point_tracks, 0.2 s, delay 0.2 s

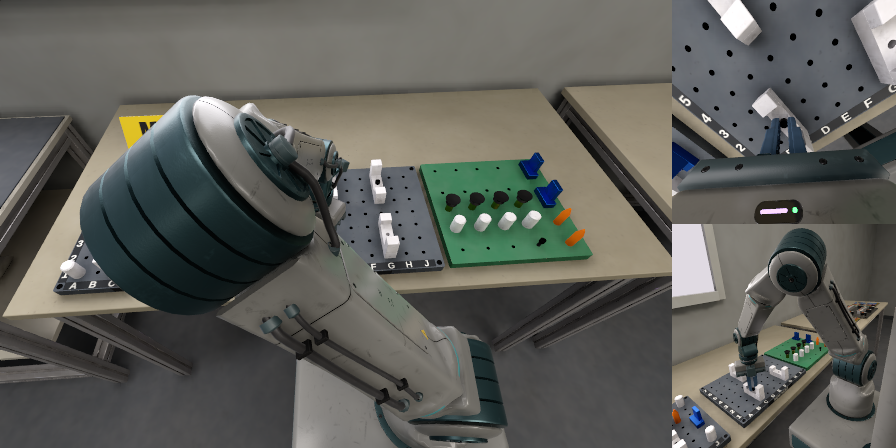R -40 22 700, -1 58 82, 87 41 -28, 10. Base. Head -1 54. Camera 644, 0 -58 -81
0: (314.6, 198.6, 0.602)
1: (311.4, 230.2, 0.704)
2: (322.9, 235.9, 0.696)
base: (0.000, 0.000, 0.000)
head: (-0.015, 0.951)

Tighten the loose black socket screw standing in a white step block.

0: (315.2, 199.0, 0.603)
1: (316.7, 229.6, 0.707)
2: (318.3, 237.1, 0.695)
head: (-0.017, 0.949)
